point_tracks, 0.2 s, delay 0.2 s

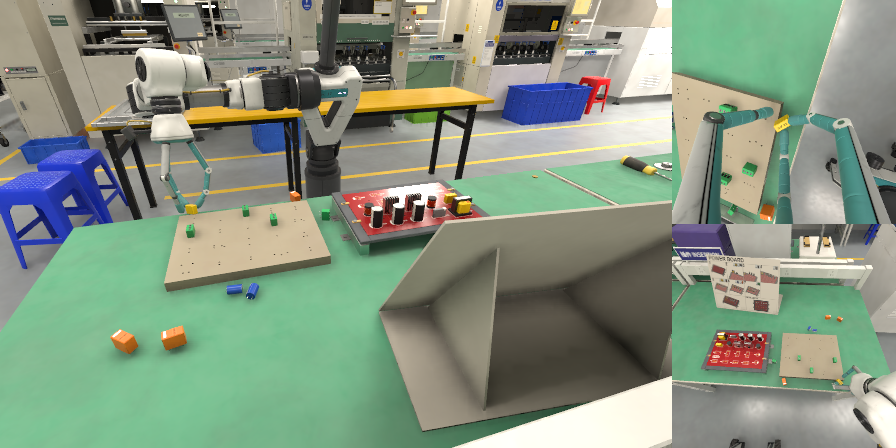R -349 -44 793, 6 95 30, 5 -30 95, 27, tips 0 -25 199, 5 11 196, -19 12 199. Base. Camera 398, 0 -85 -53
0: (174.9, 152.1, 0.757)
1: (180.7, 206.8, 0.770)
2: (190.0, 201.7, 0.815)
3: (0.000, -0.025, 0.199)
4: (0.005, 0.011, 0.196)
5: (-0.019, 0.012, 0.199)
base: (0.000, 0.000, 0.000)

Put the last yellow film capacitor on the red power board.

0: (176.2, 151.6, 0.754)
1: (181.7, 206.8, 0.764)
2: (191.8, 201.4, 0.813)
4: (-0.009, -0.014, 0.185)
5: (-0.021, 0.012, 0.199)
